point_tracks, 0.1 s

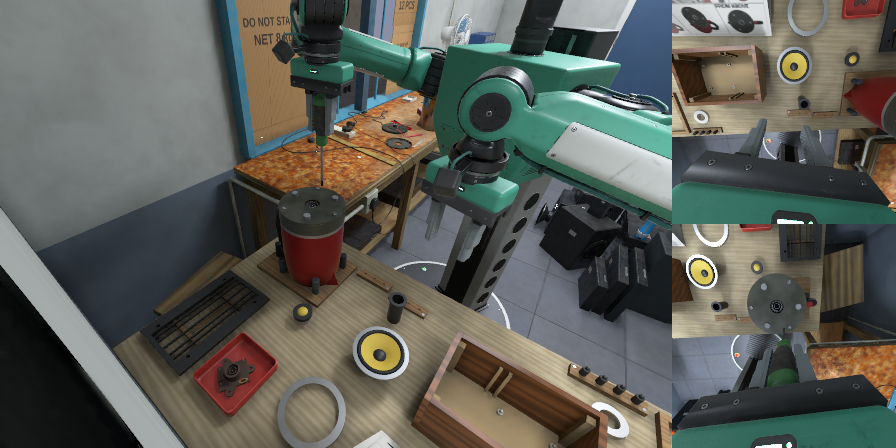R -31 -200 624, -4 79 61, -86 -33 38, 29. L 175 28 475, -4 79 61, -63 -49 60, 50. Base. Camera 602, 4 -79 -61
0: (320.6, 60.2, 0.550)
1: (330.3, 128.2, 0.614)
2: (310.1, 123.1, 0.633)
10: (470.7, 172.0, 0.402)
11: (428.7, 229.6, 0.496)
12: (467.1, 253.2, 0.454)
base: (0.000, 0.000, 0.000)

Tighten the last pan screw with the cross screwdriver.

0: (318.0, 61.7, 0.558)
1: (321.9, 127.2, 0.628)
2: (313.7, 125.1, 0.635)
10: (470.7, 172.0, 0.402)
11: (428.8, 229.5, 0.496)
12: (467.2, 253.1, 0.454)
